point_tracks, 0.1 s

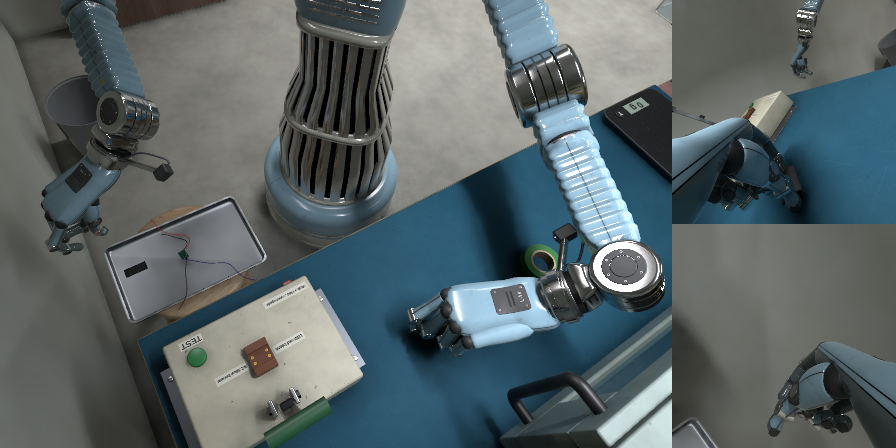R -442 24 751, -10 47 88, -69 60 -40, 8, tips 17 67 126, 16 112 127, 7 70 81, -9 63 72, -20 61 62. L 153 153 614, -9 59 81, 99 0 11, 9, tips 17 -66 127, 17 -113 127, 7 -69 79, -10 -62 60, -22 -62 52. Camera 1393, 8 -48 -87
0: (55.2, 201.8, 0.646)
1: (95.0, 231.6, 0.756)
2: (80.5, 241.2, 0.745)
3: (0.017, 0.067, 0.126)
4: (0.016, 0.112, 0.127)
5: (0.007, 0.070, 0.081)
6: (-0.009, 0.063, 0.072)
7: (-0.020, 0.061, 0.062)
10: (467.2, 290.3, 0.518)
11: (448.7, 327.5, 0.616)
12: (429.8, 328.0, 0.613)
13: (0.017, -0.066, 0.127)
14: (0.017, -0.113, 0.127)
15: (0.007, -0.069, 0.079)
16: (-0.010, -0.062, 0.060)
17: (-0.022, -0.062, 0.052)

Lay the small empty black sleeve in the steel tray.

0: (55.2, 201.9, 0.646)
1: (94.6, 232.0, 0.756)
2: (81.0, 240.9, 0.746)
3: (0.016, 0.066, 0.126)
5: (0.007, 0.068, 0.082)
6: (-0.010, 0.063, 0.071)
7: (-0.020, 0.061, 0.063)
10: (468.0, 289.9, 0.518)
11: (446.6, 327.1, 0.615)
12: (433.4, 327.4, 0.613)
13: (0.016, -0.072, 0.126)
14: (0.018, -0.105, 0.127)
15: (0.007, -0.068, 0.077)
16: (-0.010, -0.063, 0.059)
17: (-0.021, -0.062, 0.052)
